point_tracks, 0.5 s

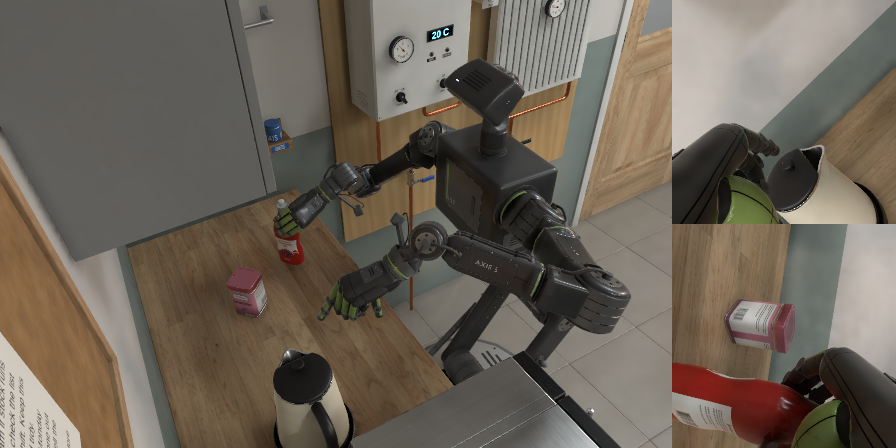R -137 5 1508, -66 33 68, -42 59 -69, 42, tips 15 22 124, 21 80 125, 4 79 125, -12 76 121, -27 76 109. L 29 178 1028, -17 81 56, 96 0 28, 72, tips 15 13 123, 15 -106 124, 6 -44 74, -10 -40 66, -22 -39 59. Base. Camera 2002, -9 -78 -62
0: (313.6, 210.6, 1.427)
1: (292.4, 218.5, 1.530)
2: (282.0, 231.4, 1.487)
3: (0.015, 0.022, 0.124)
4: (0.021, 0.080, 0.125)
5: (0.004, 0.079, 0.125)
6: (-0.012, 0.076, 0.121)
7: (-0.027, 0.076, 0.109)
10: (361.8, 267.0, 0.960)
11: (371.8, 312.3, 1.041)
12: (327.0, 314.5, 1.015)
13: (0.015, 0.013, 0.123)
14: (0.015, -0.106, 0.124)
15: (0.006, -0.044, 0.074)
16: (-0.010, -0.040, 0.066)
17: (-0.022, -0.039, 0.059)
base: (0.000, 0.000, 0.000)

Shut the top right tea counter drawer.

0: (335.0, 220.6, 1.386)
1: (310.1, 230.0, 1.482)
2: (302.8, 240.3, 1.449)
3: (0.015, 0.054, 0.113)
4: (0.020, 0.058, 0.121)
5: (0.005, 0.070, 0.123)
6: (-0.012, 0.072, 0.121)
10: (362.1, 267.1, 0.960)
11: (371.8, 312.4, 1.041)
12: (327.3, 314.6, 1.015)
15: (0.007, -0.044, 0.074)
16: (-0.010, -0.040, 0.065)
